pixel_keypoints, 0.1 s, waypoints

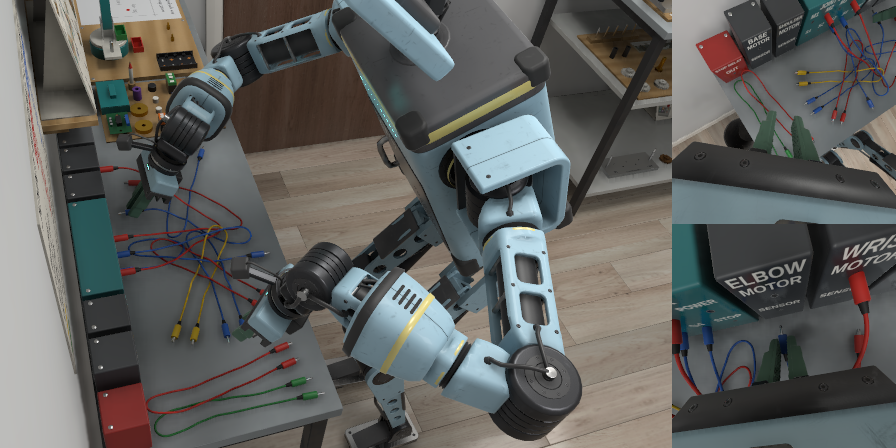R -399 -32 1442, -58 67 46, -34 -71 62, 11. L -137 156 1115, -56 42 72, 39 -63 67, 23. Base. Camera 1110, 13 -68 -72

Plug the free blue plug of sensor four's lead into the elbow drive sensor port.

R321409499294478501293468497 L450609500416634500403664500 B500500500
